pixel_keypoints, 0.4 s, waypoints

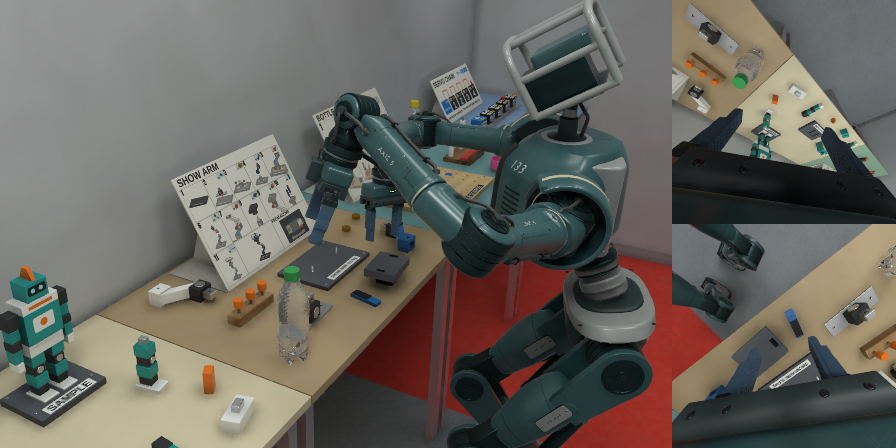R 108 22 1618, -5 96 28, -80 13 -59, 65. L -38 0 1221, -35 88 32, 9 37 -93, 110. Base. Camera 861, 0 -91 -42

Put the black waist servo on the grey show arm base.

R527462487540540472503537493 L525400433496517425480472429 B500500500
